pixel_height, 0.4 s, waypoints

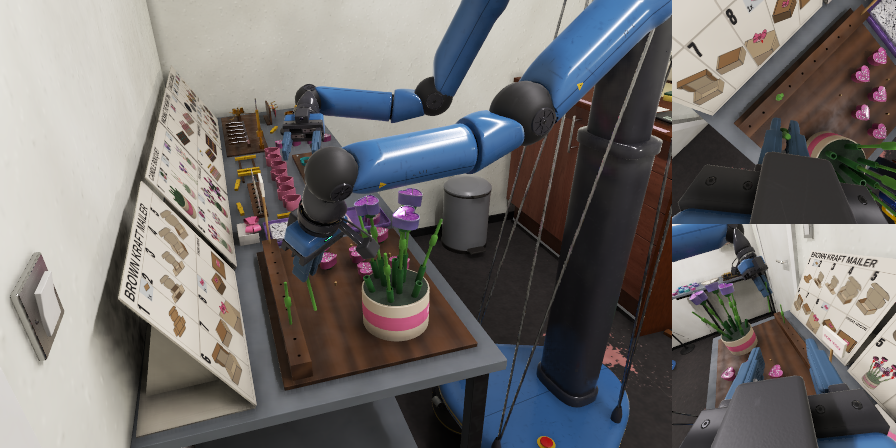R -109 407 1101, -8 29 -95, -100 0 8, 57. L -82 473 714, -27 90 33, 66 -8 75, 11. Base. Camera 660, -3 48 88, 100 6 0

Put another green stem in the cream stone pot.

R299151253 L330243215513547489497 B500500500
